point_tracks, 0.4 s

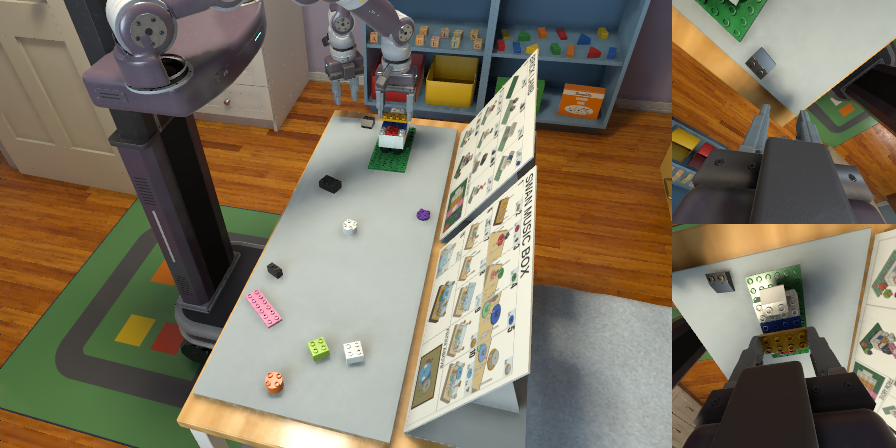R 152 -283 1355, 6 72 69, 96 14 -24, 63. L 28 -354 1480, 6 71 70, -95 26 -19, 40. Base. Camera 873, -6 -71 -70
0: (395.3, 68.9, 1.272)
1: (378.6, 110.7, 1.364)
2: (410.7, 113.8, 1.345)
10: (342.8, 56.0, 1.396)
11: (334.7, 98.4, 1.475)
12: (354.9, 93.8, 1.486)
base: (0.000, 0.000, 0.000)

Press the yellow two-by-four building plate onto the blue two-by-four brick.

0: (395.8, 70.1, 1.277)
1: (381.3, 111.8, 1.369)
2: (409.4, 114.4, 1.351)
10: (342.7, 56.0, 1.396)
11: (334.7, 98.4, 1.474)
12: (354.8, 93.8, 1.485)
